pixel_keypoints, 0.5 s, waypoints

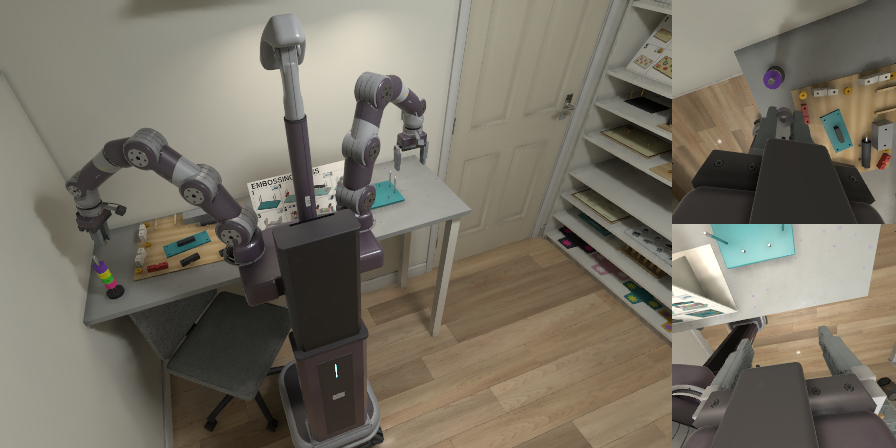R 274 -224 1509, 5 76 65, 94 -25 22, 94. L -758 50 1322, -11 74 66, 14 -65 75, 23. Base. Camera 1094, -5 -76 -65

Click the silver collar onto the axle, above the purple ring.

R575365500 L245490487257529481254535493 B500500500
